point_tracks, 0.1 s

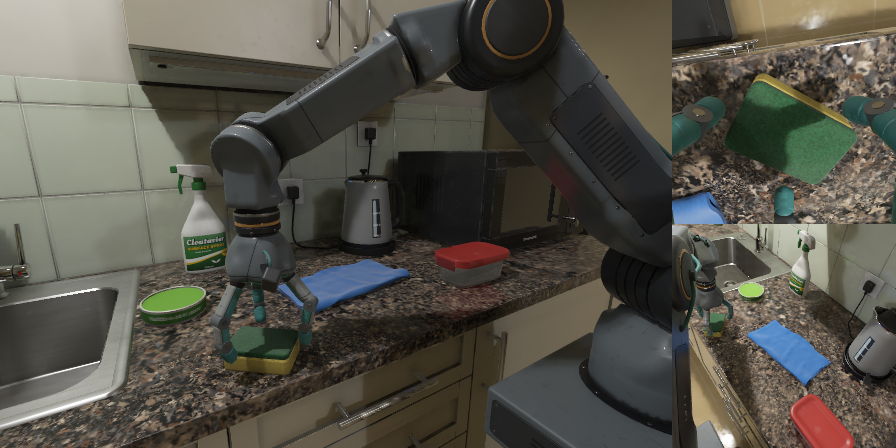R -101 156 462, 2 97 22, -99 -2 16, 97, tips 0 -57 146, 49 28 147, -49 28 147. Camera 297, -2 -97 -22
0: (259.0, 251.5, 0.435)
1: (304.4, 334.5, 0.452)
2: (226.7, 328.4, 0.471)
3: (0.000, -0.057, 0.146)
4: (0.049, 0.028, 0.147)
5: (-0.049, 0.028, 0.147)

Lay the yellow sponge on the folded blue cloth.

0: (260.4, 267.4, 0.441)
1: (305.2, 348.9, 0.458)
2: (228.1, 342.1, 0.477)
3: (0.000, -0.056, 0.147)
